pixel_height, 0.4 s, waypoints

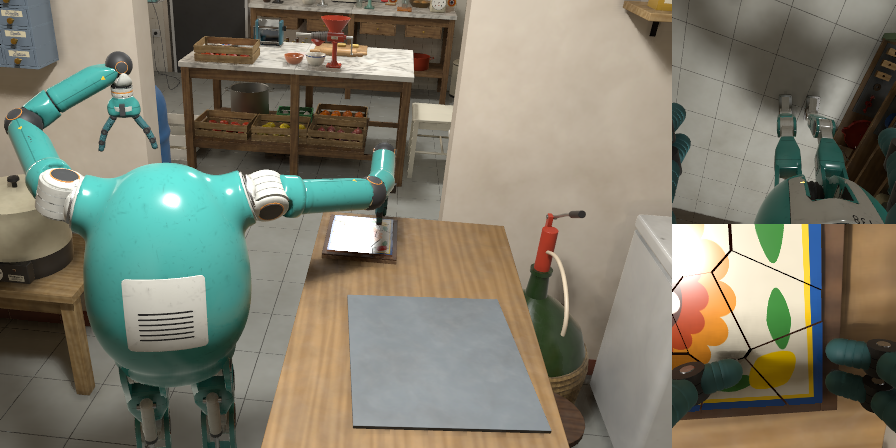R 189 958 1895, 2 100 0, 13 0 99, 52, tips 0 -35 133, 12 33 132, -12 34 133. L -582 679 1765, 0 100 0, 98 0 18, 126, tips 0 75 145, 12 -74 147, -12 -74 147. Base. Camera 993, 2 46 89, 100 -4 0

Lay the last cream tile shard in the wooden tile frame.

R379214054502509504504t500497504i500504505m500503504 L127144314
